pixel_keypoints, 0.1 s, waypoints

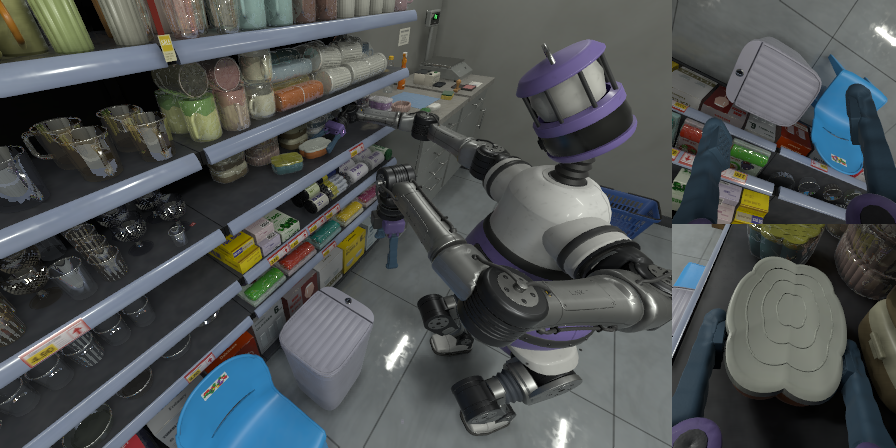R -66 -324 1201, -61 75 -25, -74 -43 53, 91. L 133 66 776, 1 77 63, 14 63 -77, 100. Camera 1436, -1 -77 -63

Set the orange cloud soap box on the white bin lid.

R502349491492383496476373487 L554482499
